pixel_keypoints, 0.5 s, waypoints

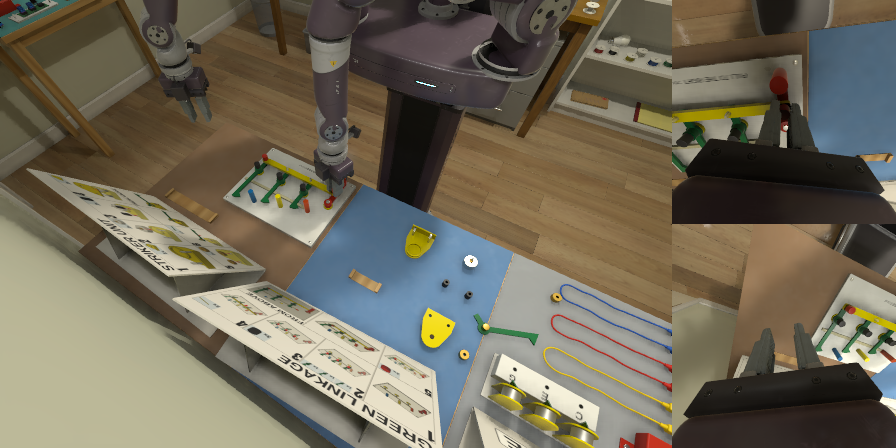R -359 -287 851, 3 53 84, 100 -1 -3, 30. L -3 -95 860, 3 53 85, 66 62 -42, 15. Base. Camera 727, -3 -53 -85

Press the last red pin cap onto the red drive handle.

R345274499357337500373337500 L496401507500451510496444503 B500500500
